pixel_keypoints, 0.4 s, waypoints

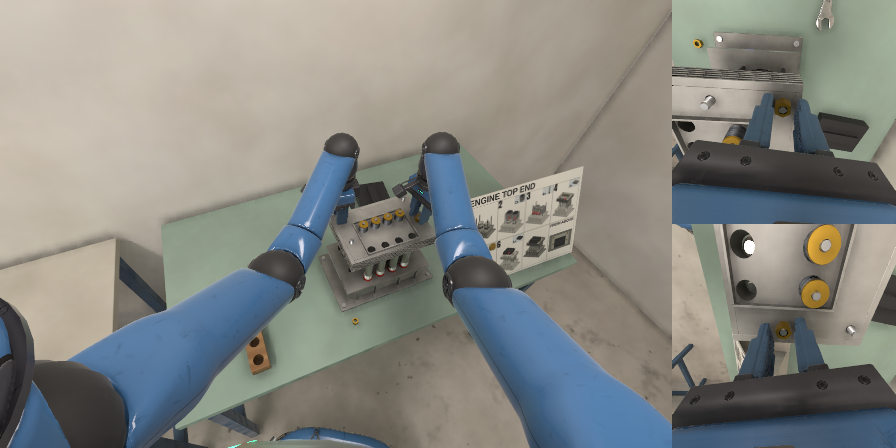R 227 -24 871, 0 62 79, -57 -65 51, 27. L 11 -25 880, -1 62 79, -24 -76 60, 27. Base. Camera 924, 0 -62 -79

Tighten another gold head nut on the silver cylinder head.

R592438500591487512573484488 L504438501496481492511489509 B500500500
